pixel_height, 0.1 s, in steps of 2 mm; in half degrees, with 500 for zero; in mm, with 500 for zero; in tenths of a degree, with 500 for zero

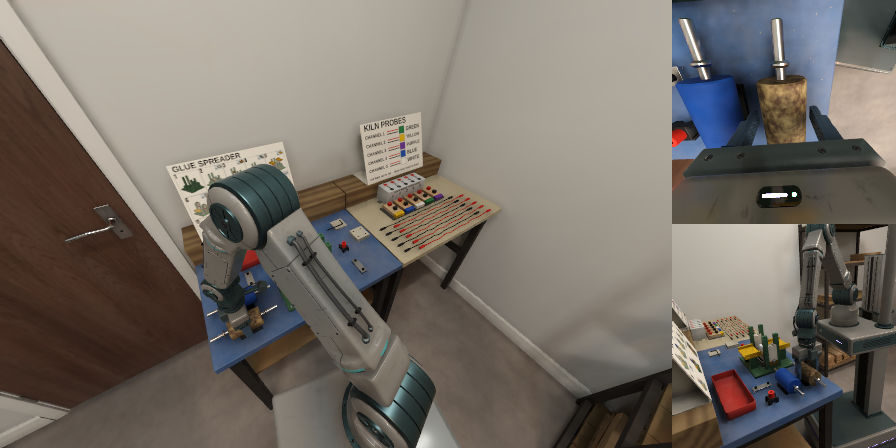R -289 706 327, 0 100 1, 55 1 -83, 72. Base. Camera 1544, 0 66 75, 100 0 0

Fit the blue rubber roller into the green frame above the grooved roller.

R244320421
